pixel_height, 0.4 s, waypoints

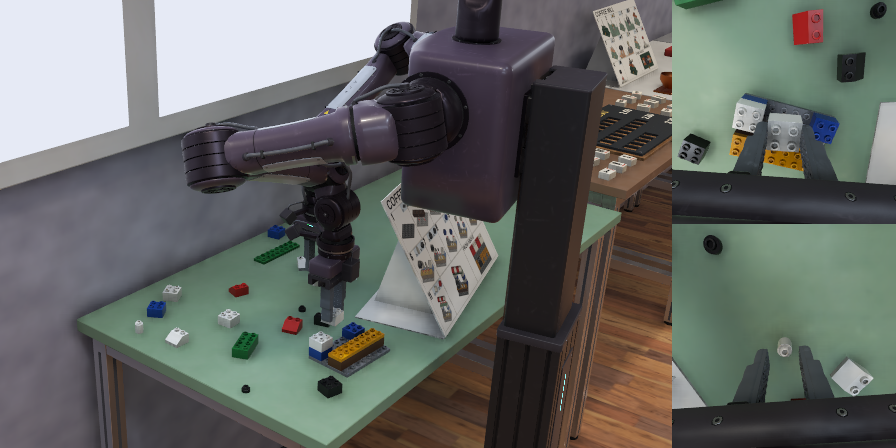R -9 875 1768, 0 100 0, -76 0 65, 29. L 24 834 1506, 0 100 0, 51 0 86, 31. Base. Camera 917, 1 40 92, 100 -4 0

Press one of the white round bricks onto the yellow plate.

R316266043500500500500 L352312059500520499469 B500500500
